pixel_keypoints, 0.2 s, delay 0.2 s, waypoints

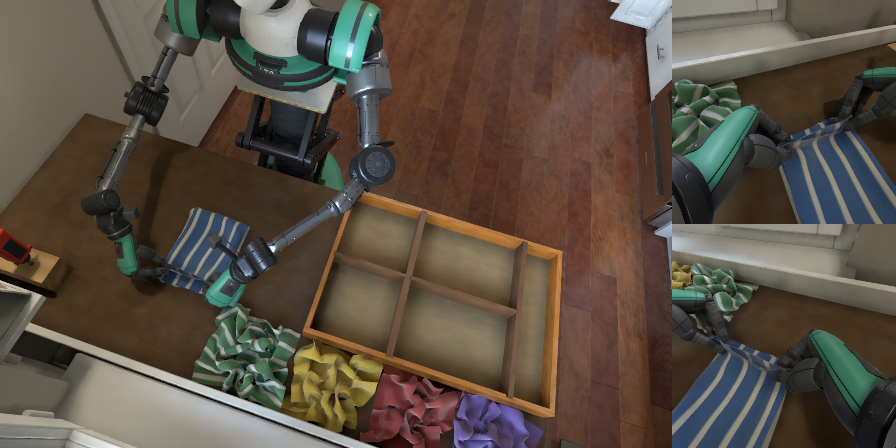R -440 116 1043, 55 34 76, -20 94 -28, 0, tips 17 39 125, 22 52 126, 4 48 126, -13 47 122, -27 49 109. L -321 155 1031, -52 1 86, 42 -87 27, 0, tips 17 -38 125, 23 -51 126, 4 -46 125, -12 -47 121, -28 -49 110. Base. Camera 1764, 7 -47 -88

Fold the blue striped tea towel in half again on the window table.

R284546500332551504325580496t498483499i499519499m500523500r500522500l499524501 L386598500378576504368603496t498516499i498484499m500472502r500479501l500474499 B500500500
